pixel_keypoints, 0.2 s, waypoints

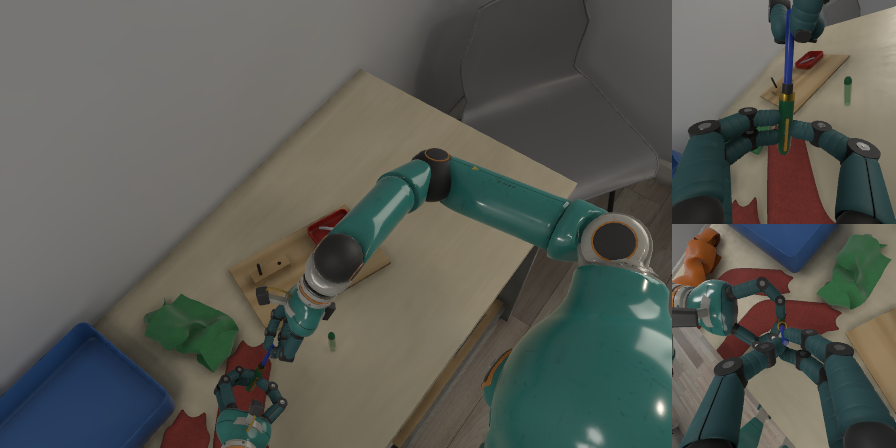R -100 207 1112, -44 67 59, -12 -70 70, 0, tips 0 -6 144, 12 8 147, -12 1 144. L -142 265 1165, 6 -61 79, 91 36 21, 7, tips 0 13 129, 12 -11 130, -12 -11 130. Base. Camera 2010, -4 -54 -84

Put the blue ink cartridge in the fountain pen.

R469618499t500502499i500497499m500499499 L407813501424728500413723502t500488493i500510494m500510495 B500500500
